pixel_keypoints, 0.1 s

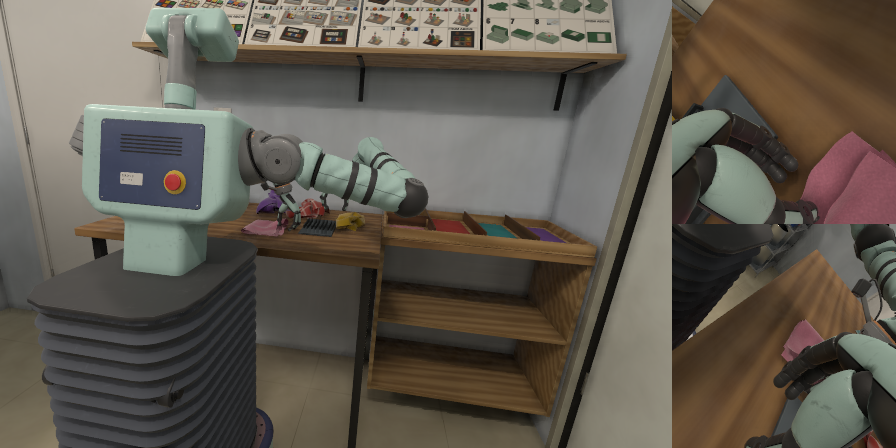R -2 -54 1054, -5 96 27, -99 -9 13, 44, tips 12 11 104, 18 67 105, 3 68 105. L -182 6 1183, -37 88 30, -92 -40 5, 27, tips 13 -20 105, 18 -59 105, 4 -59 105. Base. Camera 1158, 6 -96 -27

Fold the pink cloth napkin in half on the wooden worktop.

R500417500t500501500i500500500m500501500 L460455499445498500458505499t500500500i500500500 B500500500
